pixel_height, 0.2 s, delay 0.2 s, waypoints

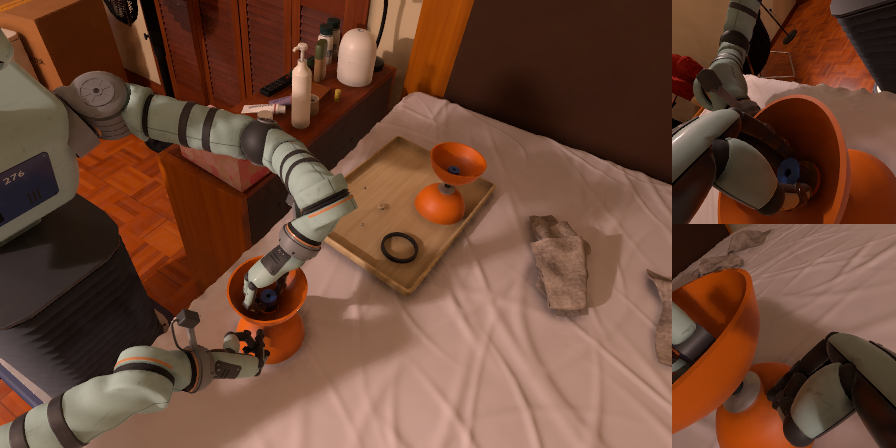R -76 635 314, 21 45 87, 86 33 -38, 0, tips 18 37 67, 15 39 104, 5 37 62. L -62 570 351, 0 100 0, 78 0 63, 24, tips 12 -20 104, 18 -56 106, 3 -56 105. Base. Camera 687, 7 74 67, 100 -9 0

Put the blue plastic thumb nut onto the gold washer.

R259334048499500500501t501501501i497515503m500500500 L266295117500500500512t500505500i500492500m501492500 B500500500
